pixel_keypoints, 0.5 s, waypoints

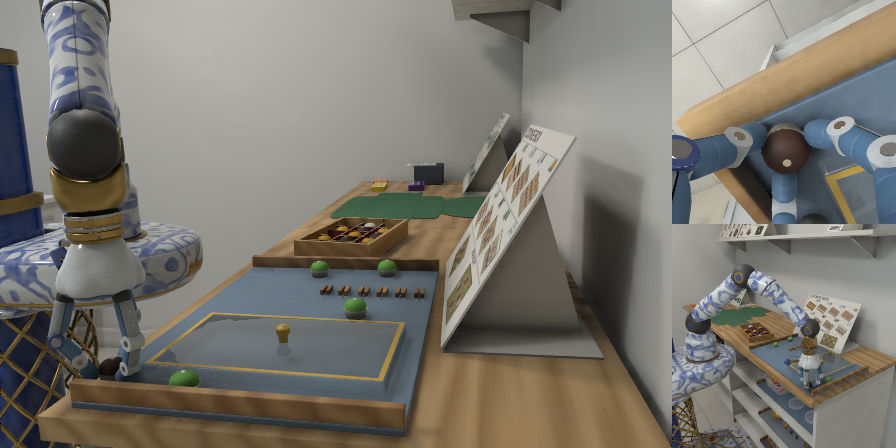R -255 162 679, 5 98 19, 94 -11 34, 29, tips 0 -21 146, 21 12 146, -19 11 147. Base. Camera 307, -4 -98 -19

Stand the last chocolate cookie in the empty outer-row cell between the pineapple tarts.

R265540497261697501292689493t500506497i492496497m509495496 B500500500
